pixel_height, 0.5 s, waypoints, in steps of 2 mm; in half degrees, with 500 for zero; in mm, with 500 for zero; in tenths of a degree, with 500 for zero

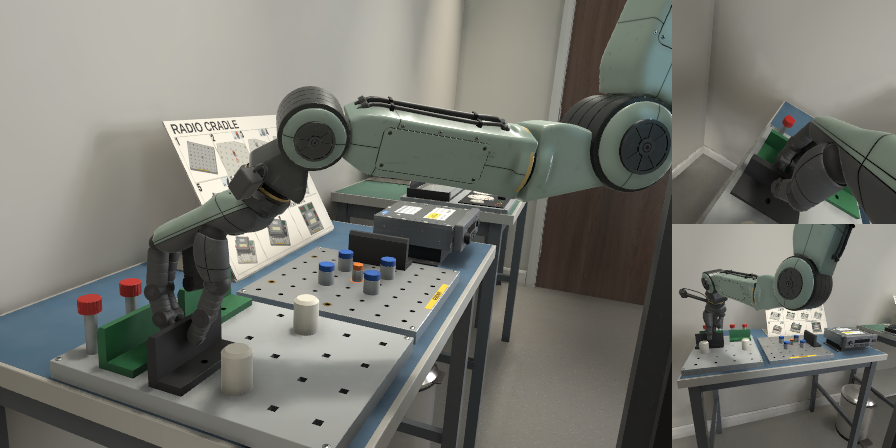R -155 267 564, -5 99 -13, -91 0 41, 6, tips 20 43 148, 30 68 150, 8 68 149, -13 49 71. Base. Camera 1157, 1 24 97, 100 -5 0

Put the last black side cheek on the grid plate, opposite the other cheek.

R195287465500508500494t502524491i498488496m499489495r500502496 B500500500
